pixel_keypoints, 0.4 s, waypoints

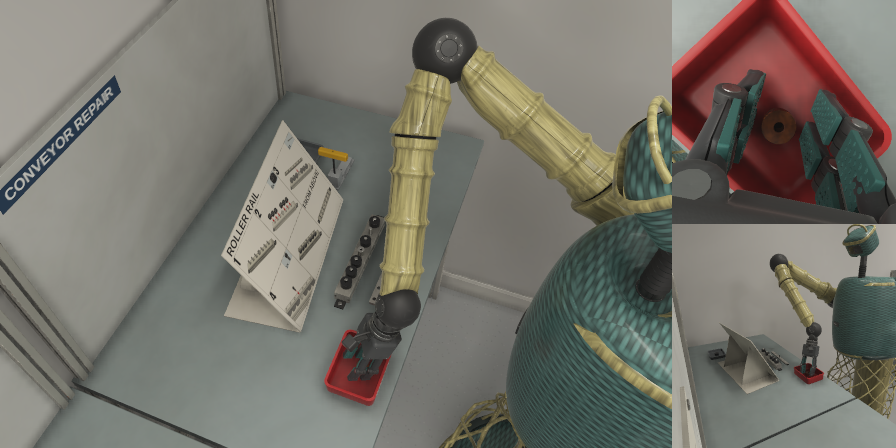R 49 307 1332, -31 64 70, -18 -76 62, 42. Base. Camera 2128, -2 -62 -78

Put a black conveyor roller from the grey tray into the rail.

R540649480524714480518671484 B500500500
